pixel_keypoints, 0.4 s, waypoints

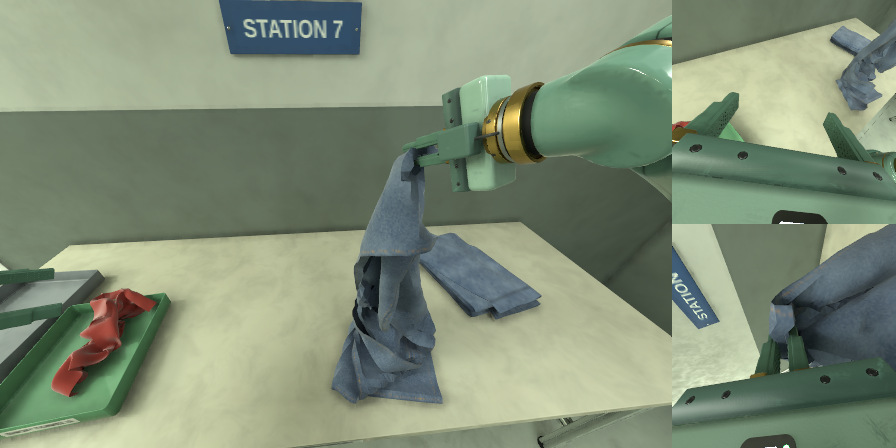R 117 -105 337, -45 -9 89, 22 95 21, 11. L -506 118 392, 56 3 83, 76 37 -52, 110. Base. Head -6 36. Camera 1476, 0 -81 -58

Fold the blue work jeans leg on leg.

R595439628533434591536457586 B500500500
